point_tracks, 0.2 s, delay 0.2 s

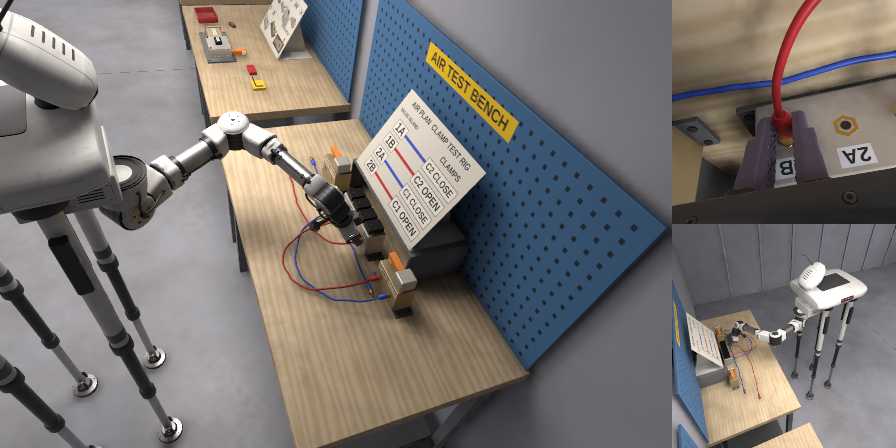R 63 48 1304, 36 52 78, -34 -70 63, 15. Base. Camera 1880, 11 -69 -72
0: (341.9, 218.3, 1.211)
1: (357.5, 242.7, 1.293)
2: (353.4, 234.6, 1.315)
base: (0.000, 0.000, 0.000)

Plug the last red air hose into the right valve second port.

0: (341.7, 218.2, 1.210)
1: (358.4, 245.1, 1.286)
2: (351.8, 232.1, 1.321)
